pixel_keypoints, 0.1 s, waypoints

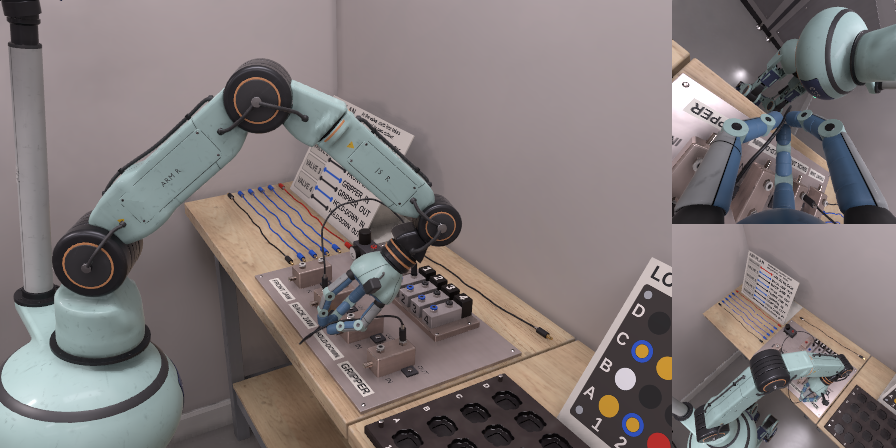R -10 169 1133, -69 70 17, -53 -66 53, 5, tips 0 -10 147, 9 6 147, -9 5 146. Camera 755, -2 -90 -44

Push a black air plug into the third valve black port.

R534577502482644509478630508t500501500i500499500m500500500
